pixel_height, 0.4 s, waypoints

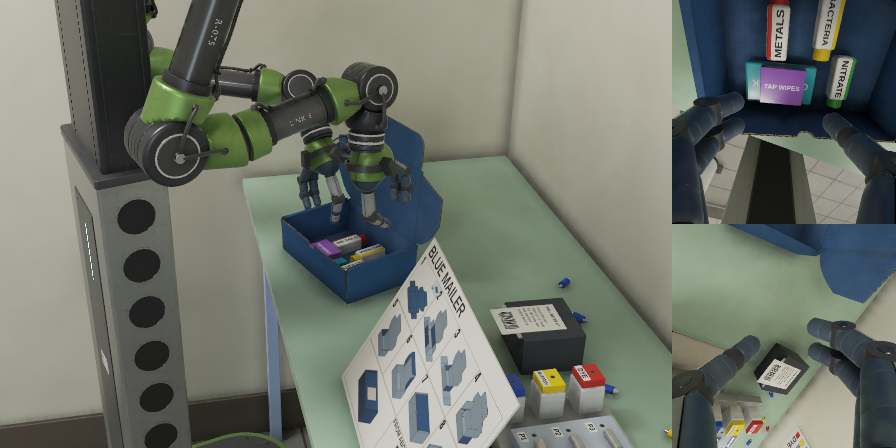R 97 796 1493, 35 88 32, 48 -46 75, 40, tips 0 -29 146, 12 28 147, -12 28 146. L -25 918 1721, 3 100 -1, 53 -3 -85, 67, tips 0 42 146, 12 -41 147, -12 -42 147. Base. Camera 1043, 0 48 87, 100 0 0

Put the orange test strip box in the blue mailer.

R392207247500500500499t500500500i500499500m500500500 L323207124500500500499t500500500i500500500m500500500 B468488500
